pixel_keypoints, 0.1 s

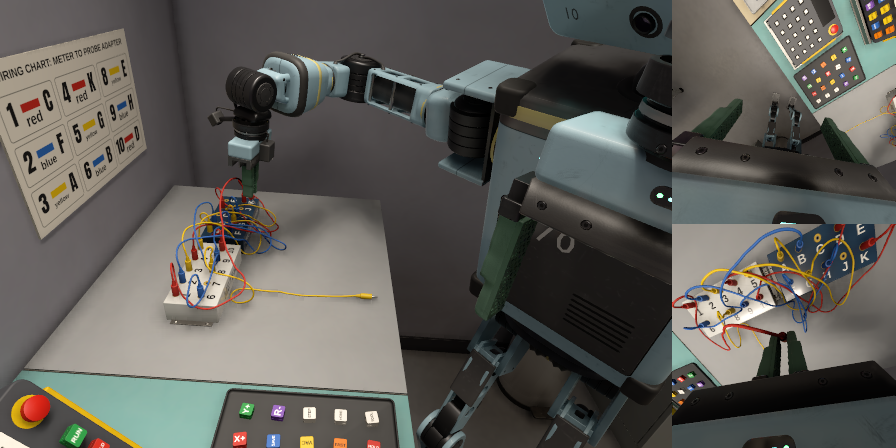R -182 -74 850, -13 83 54, 21 -51 83, 11. L 139 75 220, -7 84 53, -63 -45 63, 110. Base. Camera 587, 7 -85 -53

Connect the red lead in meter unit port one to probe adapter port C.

R406357537397435541402430530 L868398500 B500500500
